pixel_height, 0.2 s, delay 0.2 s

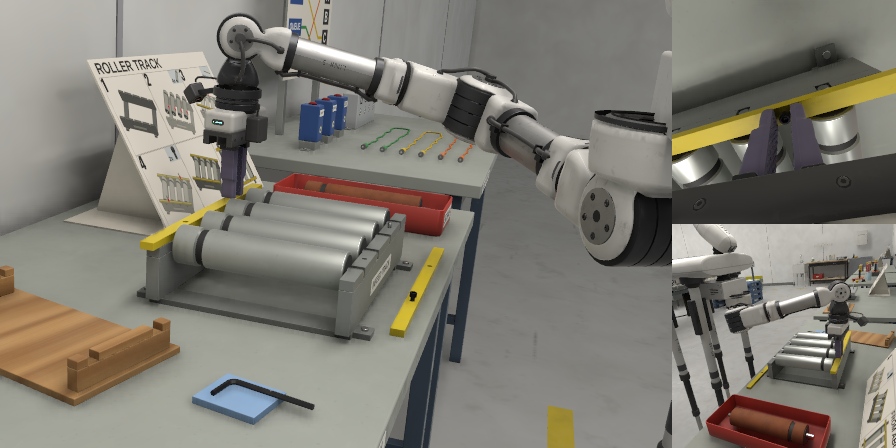R -132 276 1145, 0 100 1, 34 -1 94, 14. Base. Camera 377, 2 27 96, 100 -9 0

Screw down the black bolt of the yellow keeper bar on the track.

R232187101500499501486 B500500500
